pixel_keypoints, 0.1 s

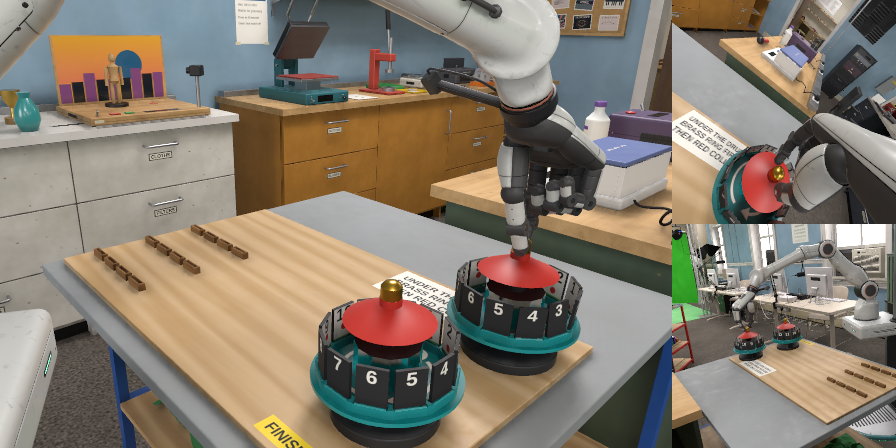R 263 16 762, -3 95 30, 74 -18 65, 13, tips 12 42 176, 33 89 179, 9 63 102, -14 59 91, -31 57 82. Base. Camera 465, 2 -94 -34

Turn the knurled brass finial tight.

R698388500682518505690513495t492509500i508492500m500500499r500500499l500500500 B500500500
